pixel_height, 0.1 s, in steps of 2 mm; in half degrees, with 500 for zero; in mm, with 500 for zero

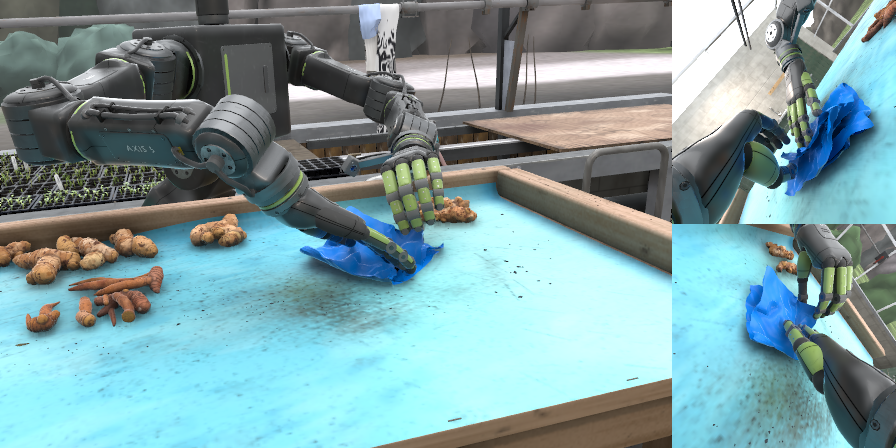R -20 290 634, 2 100 -8, 85 3 52, 30, tips 56 104 74, 26 142 98, 4 155 100, -17 142 101, -40 123 85. L 88 244 719, 12 73 -67, 32 61 72, 30, tips 15 -24 124, 21 -69 126, 4 -70 125, -12 -69 122, -28 -72 109. Camera 1181, -1 31 95, 100 5 0

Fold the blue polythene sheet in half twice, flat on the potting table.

R329294445499500501499t500500500i500500501m501499502r500503496l500500500 L412228469500500500490t500495500i500506500m500505500r500506500l500505500
